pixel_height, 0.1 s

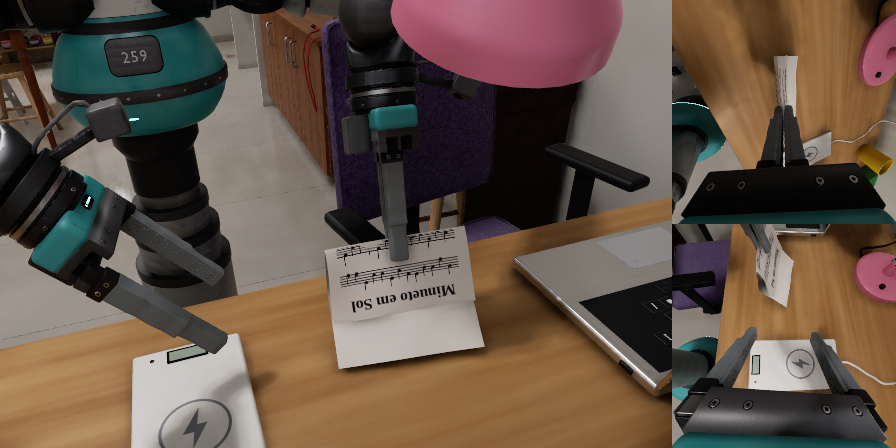R -123 284 360, 65 75 15, 21 1 -98, 80. L 47 297 452, 6 93 -35, 19 -36 -91, 2. Camera 395, -2 51 86, 100 5 0

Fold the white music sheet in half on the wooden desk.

R208301110 L387254070508500501504
